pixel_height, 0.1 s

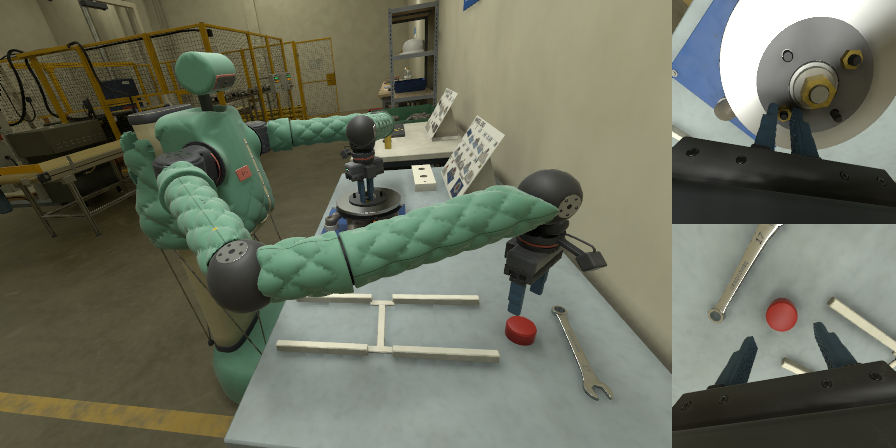R 313 432 452, 0 100 0, -81 0 -58, 72. L 52 378 901, 0 100 1, 90 0 44, 17. Base. Camera 535, -6 45 89, 99 12 0

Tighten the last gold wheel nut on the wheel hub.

R525296103500500500500 L366196158500518500497 B500500500
